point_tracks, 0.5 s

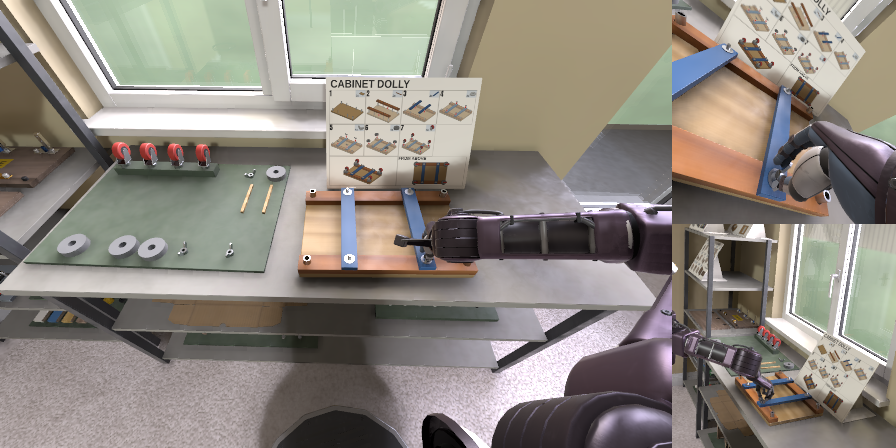R 195 64 590, -1 66 75, 31 -71 63, 8, tips 4 32 102, 19 51 105, 8 55 106, -9 35 49, -18 34 45. Base. Head -15 49. Camera 555, 0 -66 -75
0: (441.4, 215.3, 0.499)
1: (423.7, 257.7, 0.581)
2: (425.1, 247.6, 0.599)
3: (0.004, 0.032, 0.102)
4: (0.019, 0.051, 0.105)
5: (0.008, 0.055, 0.106)
6: (-0.009, 0.035, 0.049)
7: (-0.018, 0.034, 0.045)
base: (0.000, 0.000, 0.000)
head: (-0.261, 0.854)

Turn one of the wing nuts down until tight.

0: (442.0, 215.6, 0.499)
1: (424.3, 258.7, 0.580)
2: (425.3, 247.1, 0.600)
3: (0.013, 0.028, 0.104)
4: (0.019, 0.052, 0.105)
5: (0.005, 0.052, 0.104)
6: (-0.008, 0.034, 0.053)
7: (-0.018, 0.034, 0.047)
head: (-0.259, 0.854)
